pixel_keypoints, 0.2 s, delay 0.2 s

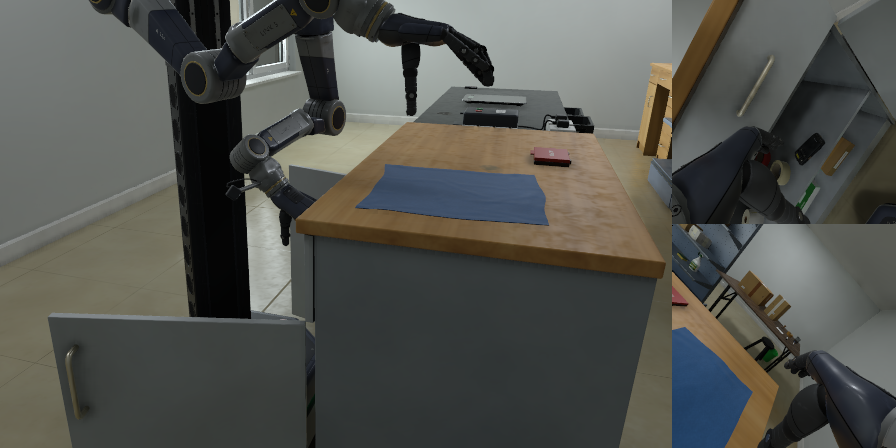R 169 -197 855, 37 92 16, 92 -34 -21, 96, tips 15 -12 123, 21 106 124, 4 106 125, -13 107 122, -28 104 102. L -66 48 1264, 17 85 50, -83 -15 54, 96, tips 15 12 123, 21 -104 125, 4 -106 125, -13 -107 121, -28 -104 102. Camera 1151, 1 -94 -35

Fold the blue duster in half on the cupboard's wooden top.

R593266532580394544652360536t500500500i500500500r500500500 L458461500t500500500i500498499m500500500r500500500l500500500
